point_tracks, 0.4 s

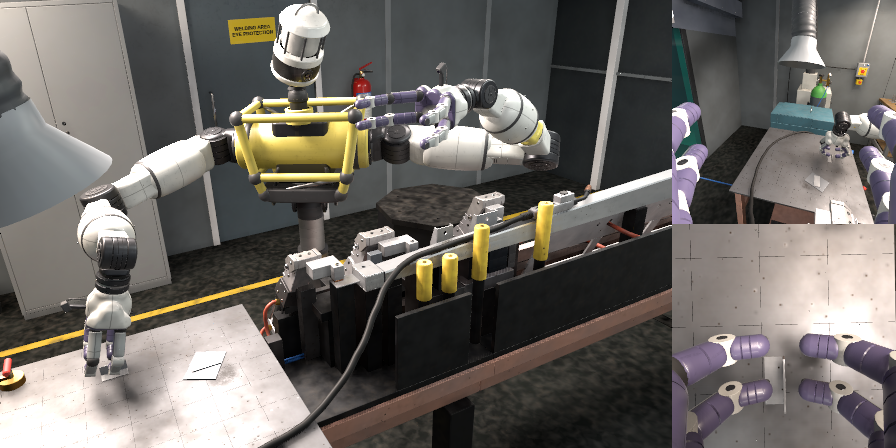R -647 388 1461, -25 93 26, -43 -35 83, 31, tips 29 -28 211, 29 30 211, -29 30 211, -29 -27 211. L 145 -258 1354, -78 35 -52, -62 -32 71, 202, tips 29 117 235, 29 -117 234, -29 -117 234, -29 117 234. Camera 938, -5 -92 -40
0: (104.9, 326.1, 1.429)
1: (99.5, 370.1, 1.439)
2: (98.4, 359.3, 1.482)
3: (0.029, -0.028, 0.211)
4: (0.029, 0.030, 0.211)
5: (-0.029, 0.030, 0.211)
6: (-0.029, -0.027, 0.211)
10: (424.7, 110.6, 1.417)
11: (363.3, 114.1, 1.434)
12: (424.5, 130.1, 1.275)
13: (0.029, 0.117, 0.235)
14: (0.029, -0.117, 0.234)
15: (-0.029, -0.117, 0.234)
16: (-0.029, 0.117, 0.234)

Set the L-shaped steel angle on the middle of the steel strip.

0: (106.6, 332.3, 1.438)
1: (100.8, 375.4, 1.450)
2: (99.8, 366.1, 1.487)
3: (0.029, -0.026, 0.210)
4: (0.029, 0.023, 0.209)
5: (-0.029, 0.023, 0.209)
6: (-0.029, -0.022, 0.209)
10: (424.8, 110.4, 1.418)
11: (363.5, 113.9, 1.434)
12: (424.6, 129.9, 1.276)
